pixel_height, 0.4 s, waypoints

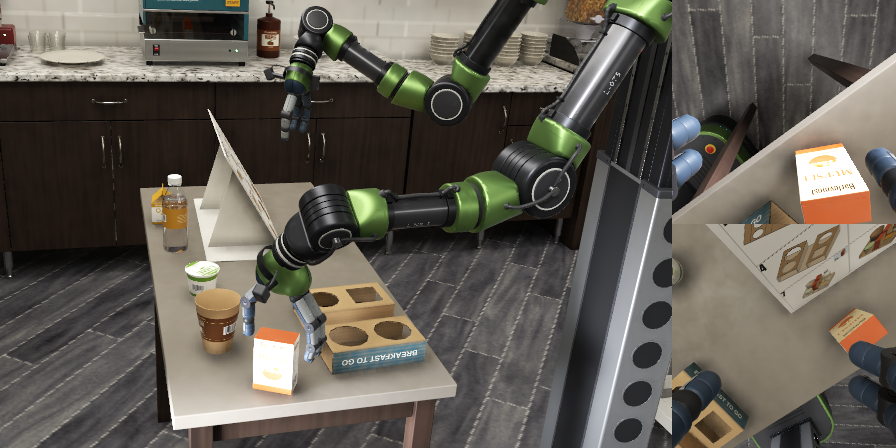R -69 485 1715, -9 100 -1, 27 4 96, 79, tips 0 -48 146, 12 48 147, -12 47 147. L -47 641 1064, 0 100 0, -88 0 47, 102, tips 0 60 146, 12 -59 147, -12 -59 147. Base. Camera 811, 2 38 92, 100 -6 0

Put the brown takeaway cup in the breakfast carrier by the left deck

R291129326500500500501t500500500i500500500m500500500 L280337170500500500501t500500500i500500500m500500500 B518397544
